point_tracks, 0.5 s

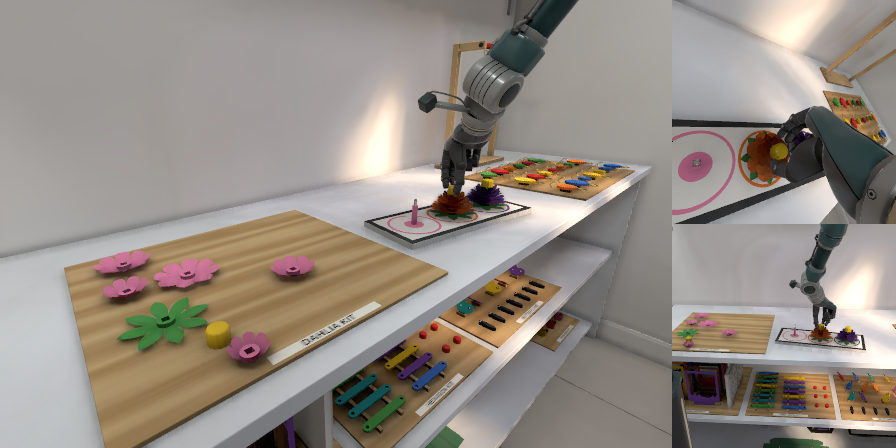R 250 -83 738, 2 94 34, 3 -34 94, 35, tips 15 22 124, 24 72 126, 6 72 125, -10 40 66, -21 39 60. Base. Camera 261, -2 -94 -35
0: (458.3, 125.5, 0.697)
1: (456.4, 187.1, 0.713)
2: (449.0, 181.0, 0.764)
3: (0.015, 0.022, 0.124)
4: (0.024, 0.072, 0.126)
5: (0.006, 0.072, 0.125)
6: (-0.010, 0.040, 0.066)
7: (-0.021, 0.039, 0.060)
base: (0.000, 0.000, 0.000)

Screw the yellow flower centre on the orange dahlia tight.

0: (459.1, 125.9, 0.697)
1: (459.2, 187.5, 0.712)
2: (447.0, 181.5, 0.764)
4: (0.024, 0.073, 0.126)
6: (-0.010, 0.040, 0.065)
